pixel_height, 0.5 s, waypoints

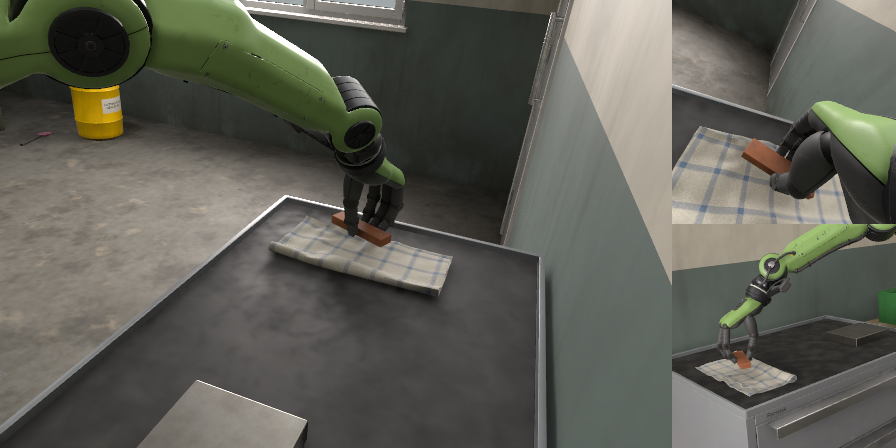R 66 340 673, -7 100 7, 64 -1 77, 20, tips 15 28 124, 20 63 125, 4 63 125, -13 62 121. Camera 391, 4 46 89, 100 -8 0

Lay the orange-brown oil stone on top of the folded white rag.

R360229039500500501485t500516495i501491497m500495498r500498500
